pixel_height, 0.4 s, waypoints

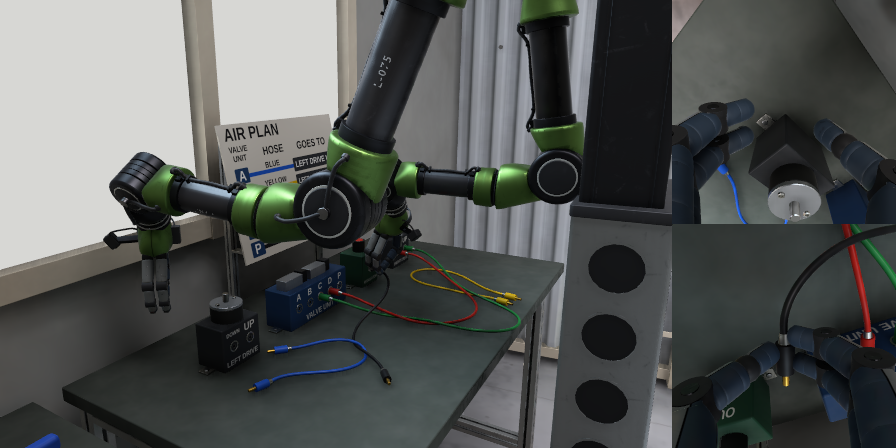R 97 422 1221, -24 97 9, -71 -11 -70, 6, tips 0 -12 144, 12 11 146, -12 13 147. L -322 371 922, -1 100 1, -15 -1 99, 45, tips 0 32 146, 12 -30 147, -12 -30 147. Base. Camera 516, 0 25 97, 100 2 0

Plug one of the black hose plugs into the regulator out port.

R392264064496468481494t500522488i500481491m500480490 L161296145500500500501t500500500i500500500m500500500 B500500500
